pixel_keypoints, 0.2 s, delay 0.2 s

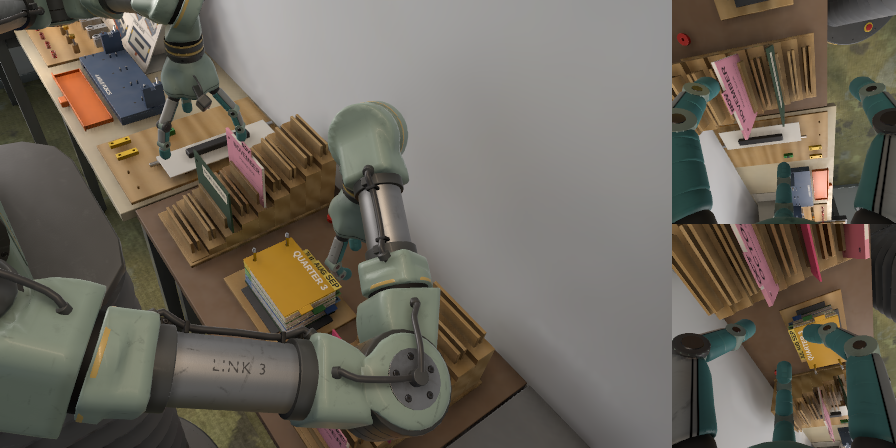R 37 53 818, 0 65 76, -96 -23 19, 52, tips 0 -41 147, 26 15 147, -27 16 147. L -245 -167 982, -5 68 73, -58 58 -58, 137, tips 0 77 146, 66 -38 147, -66 -38 146. Base. Camera 870, 5 -68 -73

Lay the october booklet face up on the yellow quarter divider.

R568533473577617476547600477t500516500i491495499m510494499 L353270500328393498393328501t500499500i500500500m500500500 B500500500
